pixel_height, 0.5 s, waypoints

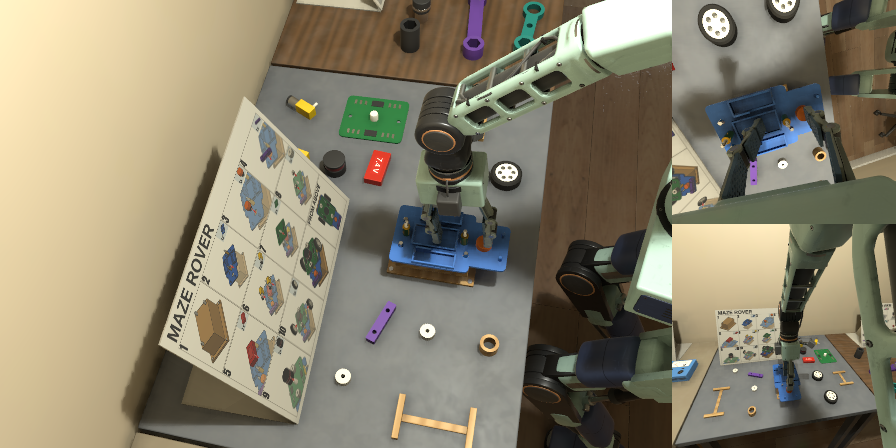R 119 1049 616, 14 99 -3, 96 -15 -22, 70. Base. Camera 1140, -7 85 52, 100 8 0

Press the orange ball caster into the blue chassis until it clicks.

R461235083500500500500
